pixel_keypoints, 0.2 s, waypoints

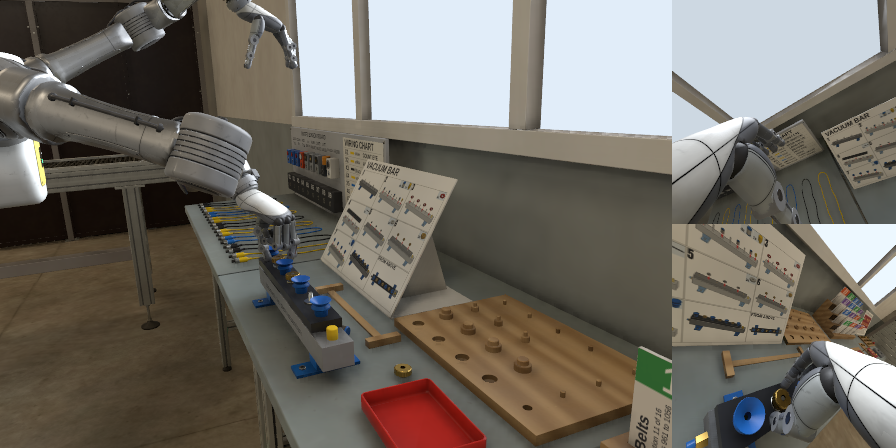R -121 69 1069, 5 97 23, 87 7 -48, 22, tips 14 25 134, 16 78 136, 7 48 74, -11 43 67. L -163 -406 1278, 5 97 24, -84 17 -51, 104, tips 9 10 133, 25 -112 135, 6 -113 135, -11 -113 131. Camera 415, -5 -97 -24

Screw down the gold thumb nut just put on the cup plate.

R438464500434547498451549501t500500500i500499500m500500505r500500503 L431183500
